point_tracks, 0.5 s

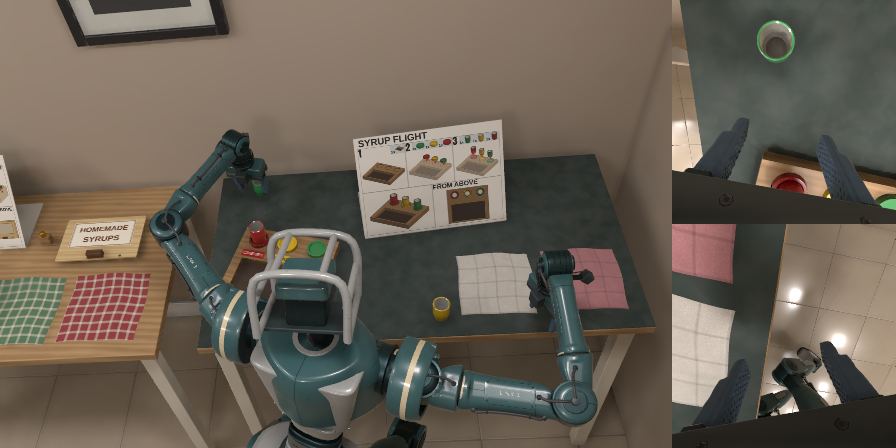R 507 222 1641, 10 65 76, 39 67 -63, 70. L -245 -109 2001, 14 53 84, 96 13 -24, 68. Base. Camera 1547, -10 -65 -76
0: (550.0, 285.8, 1.550)
1: (532.3, 300.4, 1.669)
2: (553.8, 328.4, 1.612)
10: (242.6, 161.7, 1.901)
11: (266.5, 188.0, 1.991)
12: (239.0, 184.6, 2.011)
base: (0.000, 0.000, 0.000)

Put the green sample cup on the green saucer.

0: (550.1, 285.9, 1.550)
1: (531.1, 299.0, 1.672)
2: (555.1, 330.1, 1.609)
10: (245.6, 153.2, 1.968)
11: (269.2, 175.1, 2.065)
12: (242.0, 173.2, 2.082)
